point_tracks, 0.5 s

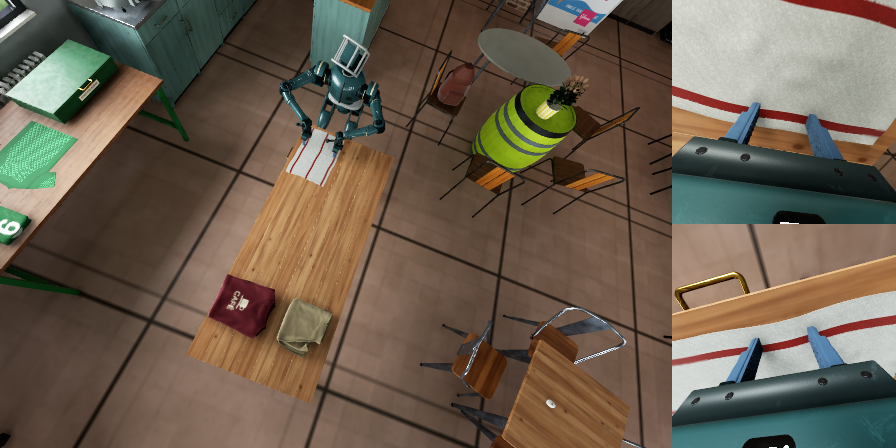R -247 -681 2288, -15 34 93, 35 -86 37, 64. L -3 -583 2291, -15 34 93, 34 -86 37, 65. Base. Camera 2724, 15 -34 -93
0: (305.5, 130.1, 2.177)
1: (302.7, 143.5, 2.272)
2: (306.7, 135.9, 2.304)
10: (336.9, 142.8, 2.179)
11: (336.4, 147.8, 2.307)
12: (332.9, 155.7, 2.275)
base: (0.000, 0.000, 0.000)

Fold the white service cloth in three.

0: (305.4, 130.6, 2.182)
1: (302.7, 144.0, 2.278)
2: (306.7, 136.3, 2.309)
10: (336.8, 143.4, 2.186)
11: (336.3, 148.3, 2.313)
12: (332.8, 156.2, 2.282)
